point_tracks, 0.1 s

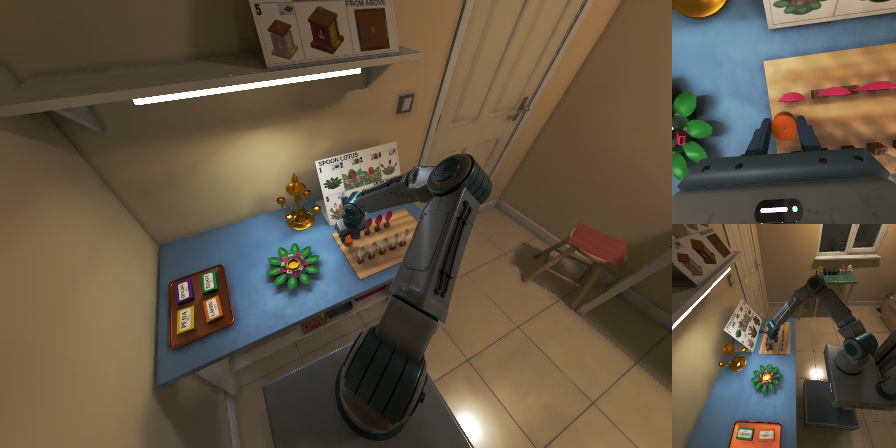R 49 57 985, -8 54 84, 92 -29 27, 36. Base. Camera 1627, 0 -69 -72
0: (351.0, 221.1, 0.885)
1: (340.7, 239.3, 0.978)
2: (353.3, 235.0, 0.993)
base: (0.000, 0.000, 0.000)

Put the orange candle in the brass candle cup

0: (336.5, 223.7, 0.859)
1: (332.1, 240.7, 0.957)
2: (336.8, 239.4, 0.962)
